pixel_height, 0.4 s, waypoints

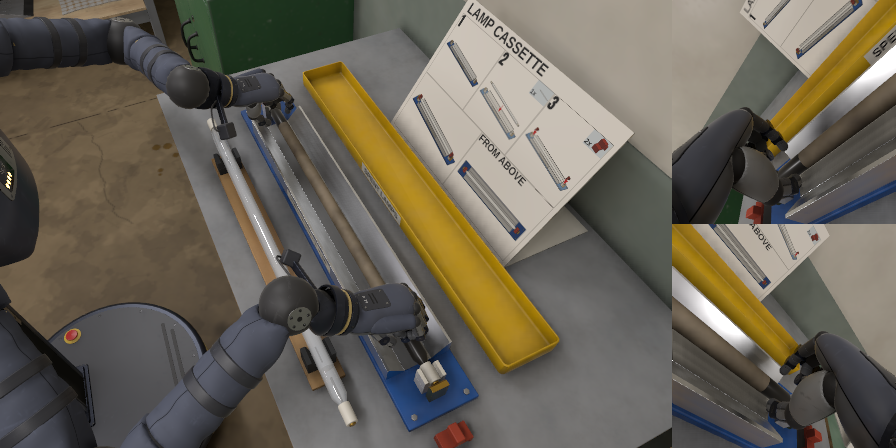R 98 709 340, 38 92 -9, 86 -32 40, 20, tips 15 22 125, 15 71 126, 6 44 74, -10 41 66, -21 39 60. L -128 708 827, 19 92 35, -86 33 -40, 20, tips 15 -22 124, 15 -71 125, 7 -44 74, -10 -40 66, -22 -39 60. Base. Camera 779, -1 79 61, 100 1 0

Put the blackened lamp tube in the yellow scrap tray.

R408337050500500500489t500508500i500490500m500500500r500500500l501501499 L279119050500500500493t500494500i500505500m500500499r500500500l500500500 B500500500
